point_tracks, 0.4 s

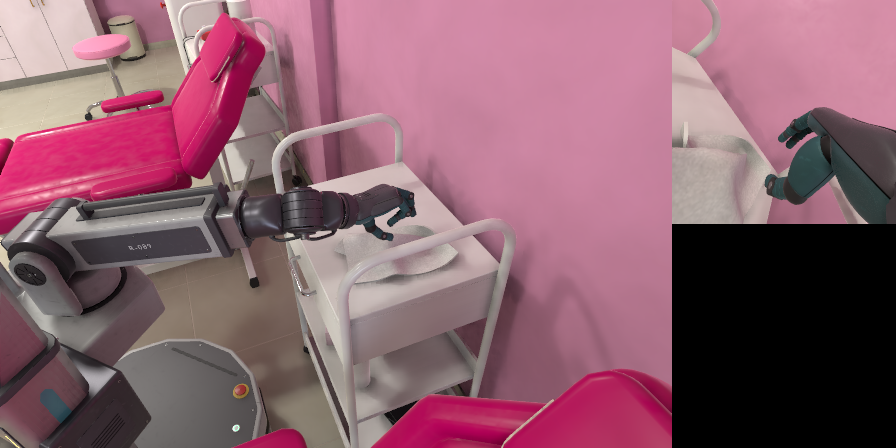R 126 -2 901, 60 55 59, 63 -77 8, 50, tips 15 15 122, 24 80 123, 6 80 123, -8 31 79, -18 33 71. Camera 1453, -7 -77 -63
0: (364.2, 186.3, 0.831)
1: (386.7, 235.3, 0.898)
2: (408.1, 208.6, 0.904)
3: (0.015, 0.015, 0.122)
4: (0.024, 0.080, 0.123)
5: (0.006, 0.080, 0.123)
6: (-0.008, 0.031, 0.079)
7: (-0.018, 0.033, 0.071)

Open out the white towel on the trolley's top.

0: (359.5, 188.7, 0.831)
1: (368.8, 243.8, 0.895)
2: (390.0, 220.3, 0.919)
6: (-0.009, 0.030, 0.078)
